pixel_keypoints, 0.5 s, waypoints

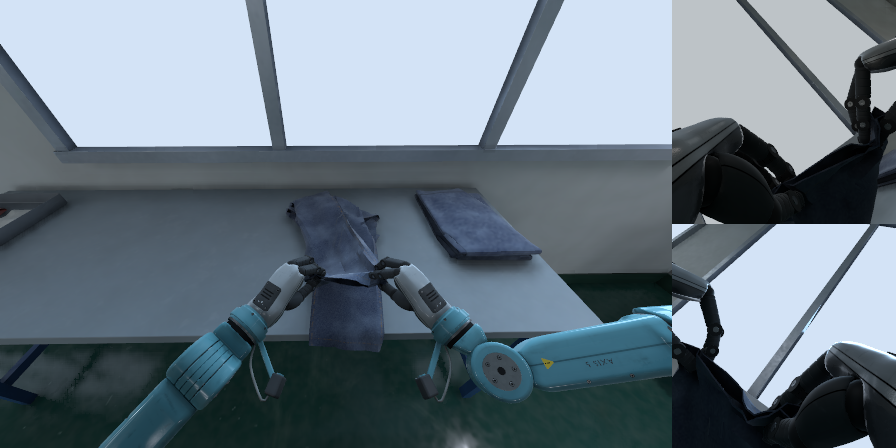R 83 107 455, -50 0 86, -26 -95 -15, 0, tips 14 40 125, 21 51 126, 5 51 126. L -40 109 456, 49 4 87, -27 96 11, 0, tips 18 -44 122, 23 -58 125, 4 -52 123. Base. Head 0 40. Camera 555, 0 -77 -64

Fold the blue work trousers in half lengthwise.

R586646547539617537537605536t505532485i498479490m500489494 L438644546479618536481605535t500480490i497519492m500504498 B500500500
